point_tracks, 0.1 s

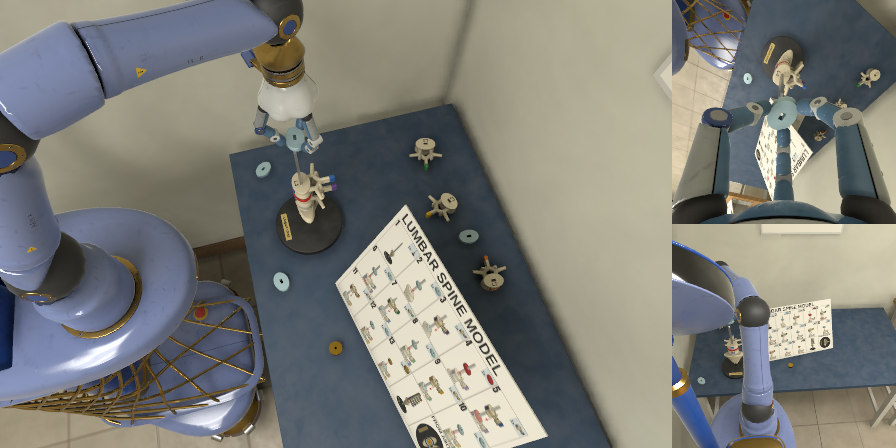R -68 -150 774, 3 42 91, 97 -22 7, 34, tips 0 -25 146, 22 12 146, -22 12 146. Base. Camera 1001, -3 -42 -91
0: (285.8, 85.8, 0.665)
1: (279.2, 138.0, 0.772)
2: (310.5, 131.3, 0.776)
3: (0.000, -0.025, 0.146)
4: (0.022, 0.012, 0.146)
5: (-0.022, 0.012, 0.146)
base: (0.000, 0.000, 0.000)

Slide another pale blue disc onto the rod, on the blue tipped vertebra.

0: (283.7, 88.3, 0.669)
1: (281.6, 138.9, 0.776)
2: (304.3, 134.2, 0.779)
3: (0.000, -0.015, 0.143)
4: (0.014, 0.005, 0.143)
5: (-0.014, 0.006, 0.143)
